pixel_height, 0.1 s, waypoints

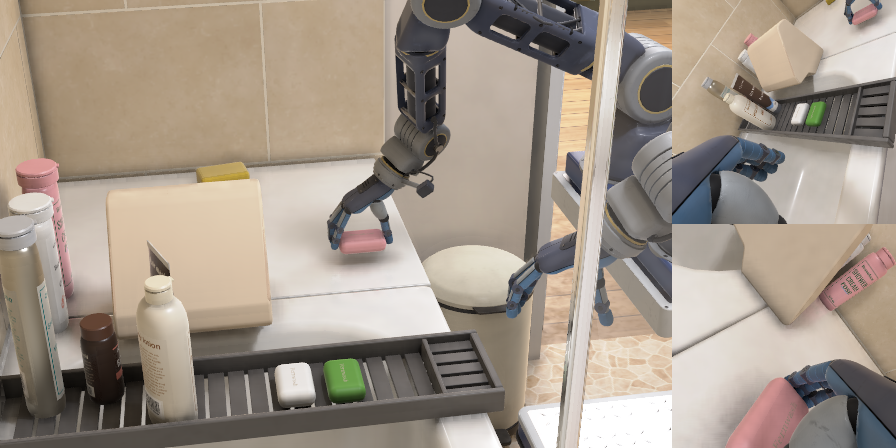R 27 829 1550, 0 100 0, -99 0 -14, 80, tips 13 -6 104, 18 87 104, 3 85 105, -11 85 102. L 244 621 984, 0 100 0, 93 0 -37, 81, tips 13 10 103, 18 -89 104, 3 -89 105, -11 -90 102. Camera 869, -1 46 89, 100 2 0

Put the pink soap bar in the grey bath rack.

R363232079500481500485t499519502i500491503m500493500r500496501 L560308249500498500500
